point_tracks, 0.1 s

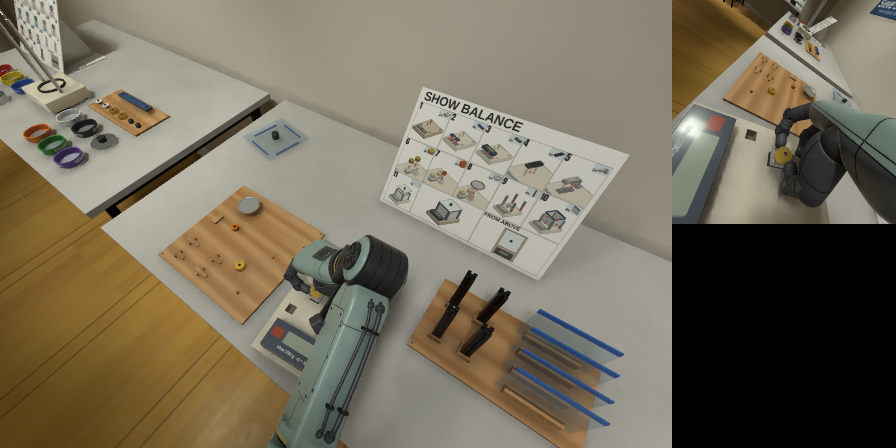R -37 138 662, 3 61 79, -66 -58 47, 1, tips 10 41 129, 37 70 131, 8 53 89, -13 49 79. Base. Camera 661, -3 -61 -79
0: (312.2, 259.4, 0.567)
1: (320.4, 293.4, 0.656)
2: (313.9, 286.5, 0.667)
3: (0.010, 0.041, 0.129)
4: (0.037, 0.070, 0.131)
5: (0.008, 0.053, 0.089)
6: (-0.013, 0.049, 0.079)
base: (0.000, 0.000, 0.000)

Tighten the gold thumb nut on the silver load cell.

0: (312.5, 259.5, 0.567)
1: (320.4, 293.3, 0.657)
2: (314.3, 286.7, 0.666)
3: (0.014, 0.043, 0.128)
4: (0.032, 0.067, 0.129)
5: (0.008, 0.053, 0.088)
